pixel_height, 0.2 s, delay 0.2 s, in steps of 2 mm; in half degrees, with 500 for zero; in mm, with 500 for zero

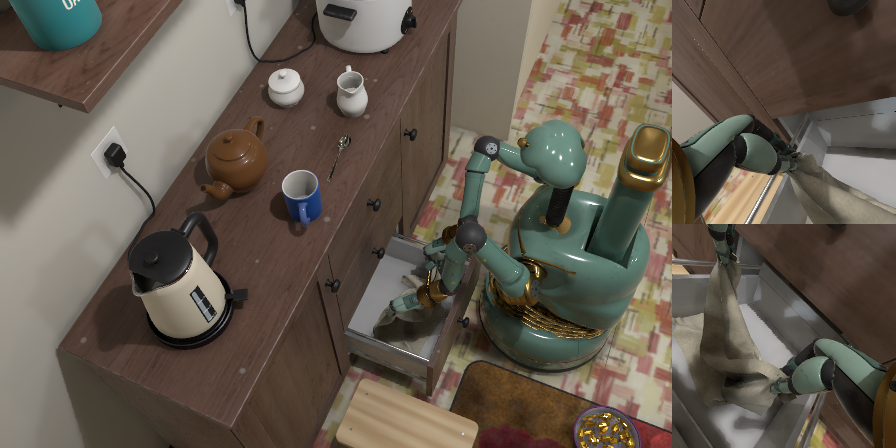R 123 1803 1005, 6 97 -21, -97 11 22, 0, tips 12 34 106, 17 41 105, 2 39 106. L -7 1760 847, -34 93 15, 88 26 39, 0, tips 12 -33 106, 18 -43 106, 3 -42 105. Camera 2068, -8 84 54, 100 10 0

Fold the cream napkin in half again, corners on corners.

R434264133500501502500t502515495i499491496m501495497 L391300175497535499501t501490497i499506498m500502499
